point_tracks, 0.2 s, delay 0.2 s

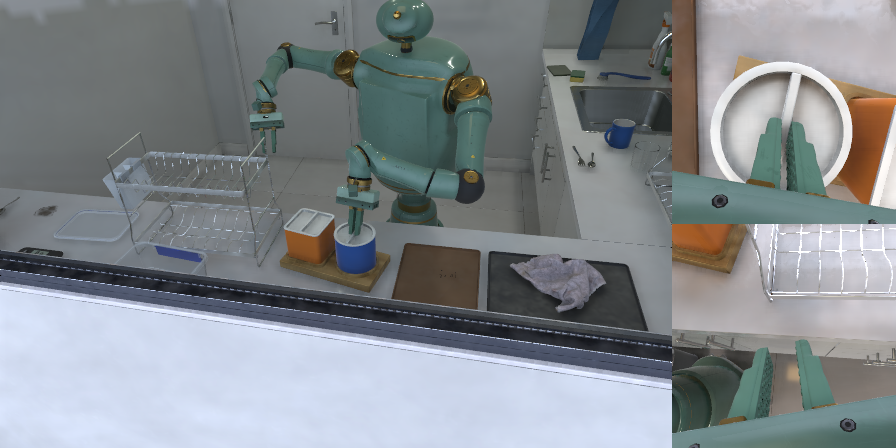R -228 -255 1749, 7 100 -1, -100 7 3, 22. L 53 18 1444, -8 95 29, -89 -20 40, 7. Base. Camera 994, -7 -82 -57
0: (265.8, 113.5, 1.750)
1: (274.3, 148.0, 1.749)
2: (262.1, 148.9, 1.750)
10: (357.6, 187.8, 1.409)
11: (349.4, 228.3, 1.449)
12: (358.0, 230.2, 1.438)
base: (0.000, 0.000, 0.000)

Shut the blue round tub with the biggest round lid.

10: (357.7, 185.5, 1.404)
11: (350.5, 226.4, 1.444)
12: (357.0, 227.8, 1.436)
